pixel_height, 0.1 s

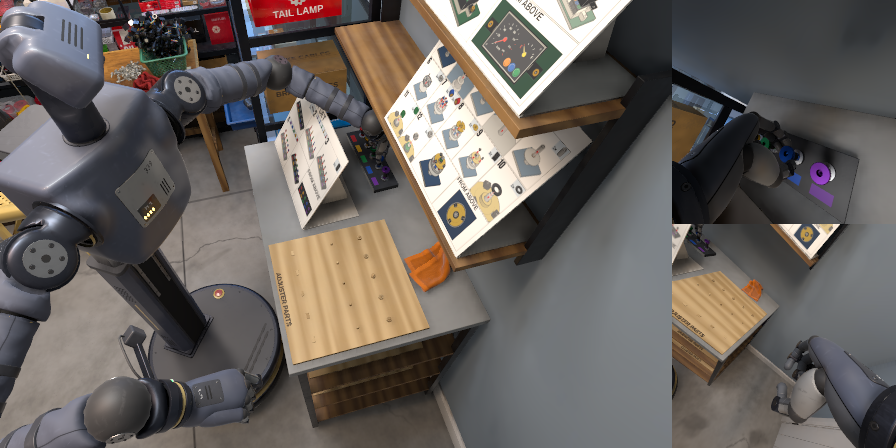R -178 730 164, 0 100 1, 93 0 38, 11, tips 17 28 107, 17 66 108, 6 43 74, -10 40 66, -21 39 60. L 145 1014 1013, -5 99 -13, -37 -14 -92, 19, tips 16 -30 123, 24 -65 125, 6 -65 125, -10 -40 65, -21 -39 59. Base. Camera 1082, -1 81 58, 100 1 0

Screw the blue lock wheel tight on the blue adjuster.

R232399352500500500501t500500500i500500500m500500499r500500500l500500499 L380156068500554500484t502477492i498511496m500512494r500500497l501500498 B500500500
